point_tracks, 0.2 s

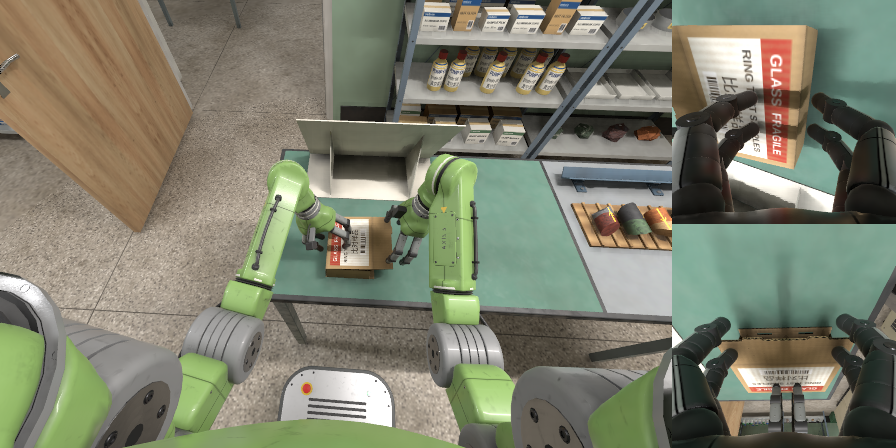R 154 40 752, -24 50 83, -5 85 -53, 102, tips 18 -59 147, 18 58 147, -18 60 147, -18 -60 147. L -10 44 771, 34 51 79, -94 13 32, 52, tips 18 34 146, 18 -34 147, -18 -34 147, -18 34 147. Base. Head 4 58. Camera 1601, 0 -53 -85
0: (416.3, 214.3, 0.652)
1: (393.0, 218.8, 0.784)
2: (395.5, 260.0, 0.719)
3: (0.018, -0.059, 0.147)
4: (0.018, 0.058, 0.147)
5: (-0.018, 0.060, 0.147)
6: (-0.018, -0.060, 0.147)
10: (313.4, 215.6, 0.676)
11: (319.0, 241.1, 0.782)
12: (344.2, 238.0, 0.759)
13: (0.018, 0.034, 0.146)
14: (0.018, -0.034, 0.147)
15: (-0.018, -0.034, 0.147)
16: (-0.018, 0.034, 0.147)
base: (0.000, 0.000, 0.000)
head: (0.071, 1.014)

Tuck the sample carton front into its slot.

0: (414.9, 216.6, 0.657)
1: (392.0, 220.7, 0.788)
2: (394.4, 261.9, 0.724)
3: (0.018, -0.060, 0.147)
4: (0.018, 0.059, 0.147)
6: (-0.018, -0.059, 0.147)
10: (313.6, 215.9, 0.677)
11: (319.0, 241.3, 0.783)
12: (344.3, 238.2, 0.760)
14: (0.018, -0.035, 0.147)
